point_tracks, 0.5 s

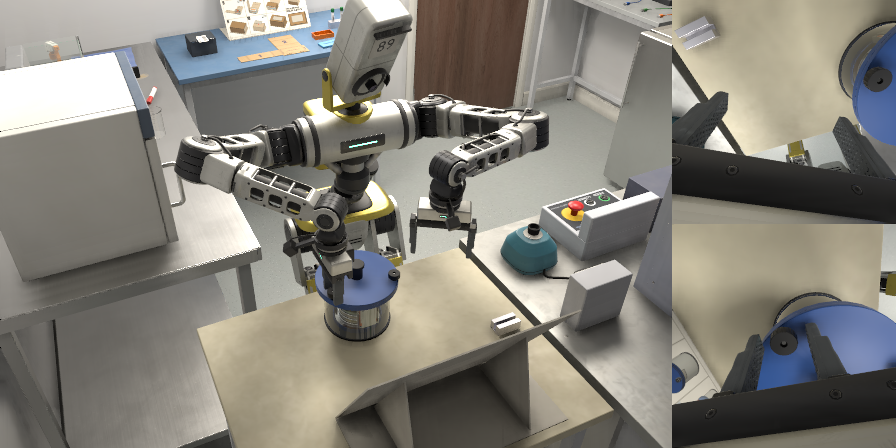R -6 145 1345, 3 80 59, -39 -54 75, 45. L 232 56 1382, 3 80 59, -98 -8 16, 110. Base. Camera 1061, -3 -80 -59
0: (330.4, 246.6, 1.273)
1: (338.2, 299.7, 1.320)
2: (326.6, 281.1, 1.369)
10: (443.9, 203.7, 1.311)
11: (410.4, 245.6, 1.393)
12: (469.7, 250.9, 1.372)
base: (0.000, 0.000, 0.000)

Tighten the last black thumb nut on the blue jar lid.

0: (312.4, 234.3, 1.240)
1: (324.7, 295.2, 1.272)
2: (306.5, 264.9, 1.350)
10: (443.9, 203.9, 1.311)
11: (410.5, 245.8, 1.393)
12: (469.8, 251.1, 1.372)
base: (0.000, 0.000, 0.001)
